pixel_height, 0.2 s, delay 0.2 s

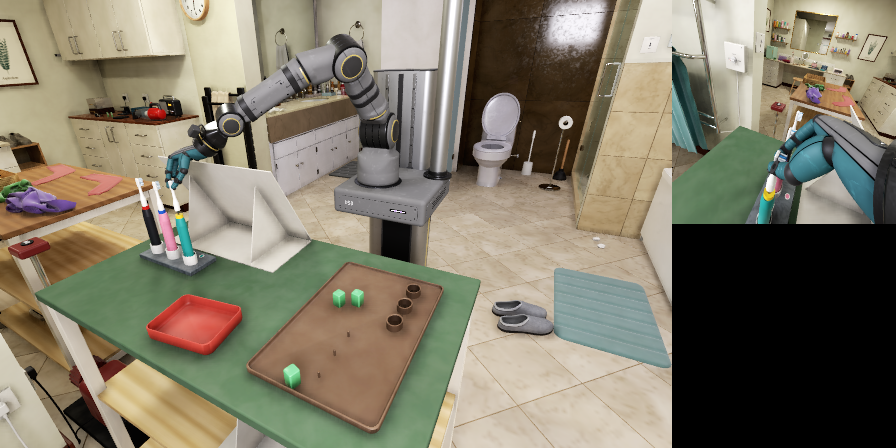R -417 268 818, -33 82 -47, -85 -4 52, 1, tips 14 29 104, 13 47 105, 6 38 53. Base. Camera 507, -2 43 90, 100 4 0

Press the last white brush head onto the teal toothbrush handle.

R171186233500500500499t501518493i503482492m500499501 B500500500
